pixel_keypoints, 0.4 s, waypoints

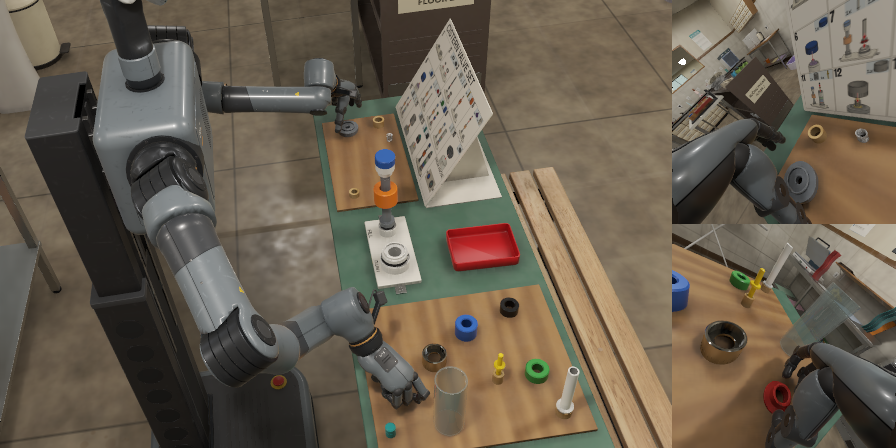R 122 334 1500, 7 71 70, 73 44 -52, 28, tips 17 15 109, 27 75 109, 6 44 75, -13 40 67. L 29 -296 2070, 8 70 71, -39 67 -63, 96, tips 17 13 122, 29 -106 123, 6 -107 124, -13 -41 67. Base. Camera 1310, -8 -71 -70

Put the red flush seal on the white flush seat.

R560699502552744500569762503t500504499i499494499m500500497r500500497 L507281500t500500500i500500500m500500500r500500500 B500500500
